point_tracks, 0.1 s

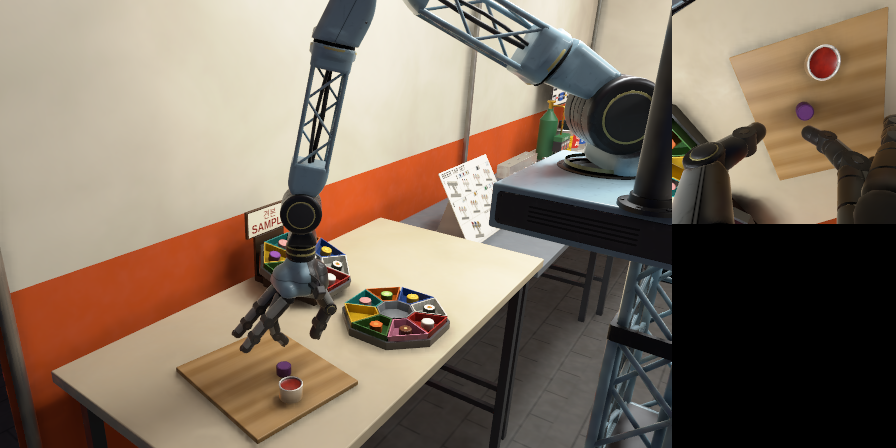R -78 231 1169, -4 94 33, -91 11 -40, 48, tips 0 -37 176, 30 124 157, 0 34 178, -30 124 157. Camera 717, 1 -94 -34
0: (299.2, 280.7, 1.129)
1: (313.2, 329.0, 1.182)
2: (283.3, 335.1, 1.155)
3: (0.000, -0.037, 0.176)
4: (0.030, 0.124, 0.157)
5: (0.000, 0.034, 0.178)
6: (-0.030, 0.124, 0.157)

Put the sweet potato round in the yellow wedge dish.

0: (286.0, 288.7, 1.115)
1: (300.7, 337.8, 1.167)
2: (269.4, 343.0, 1.142)
4: (0.030, 0.124, 0.158)
5: (0.000, 0.035, 0.178)
6: (-0.030, 0.125, 0.157)
